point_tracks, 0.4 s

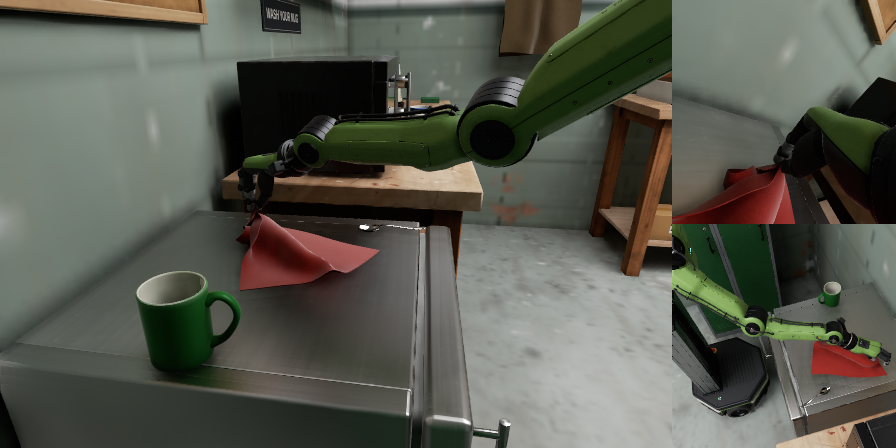R -162 -37 875, -27 78 56, -68 -57 46, 9, tips 7 42 123, 21 45 124, 4 87 125, -12 87 121. Camera 354, -2 -93 -37
0: (263.7, 150.3, 0.808)
1: (256.8, 208.0, 0.868)
2: (247.9, 199.8, 0.882)
3: (0.007, 0.042, 0.123)
4: (0.021, 0.045, 0.124)
5: (0.004, 0.087, 0.125)
6: (-0.012, 0.087, 0.121)

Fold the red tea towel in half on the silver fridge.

0: (264.5, 150.6, 0.809)
1: (255.9, 206.6, 0.872)
2: (249.8, 200.9, 0.881)
3: (0.016, 0.051, 0.120)
4: (0.021, 0.041, 0.122)
